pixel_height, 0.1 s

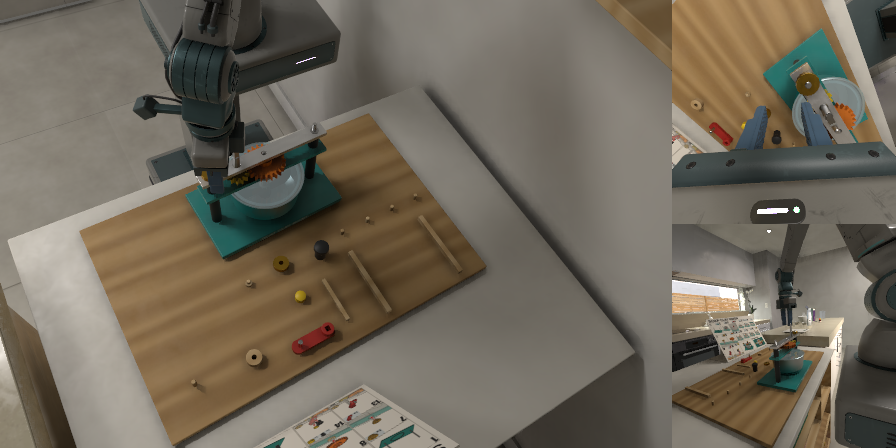R -111 727 493, 0 100 0, -4 0 100, 39. Base. Camera 954, 9 87 49, 99 -11 0

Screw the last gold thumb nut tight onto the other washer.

R223182225500483500500 B500500500
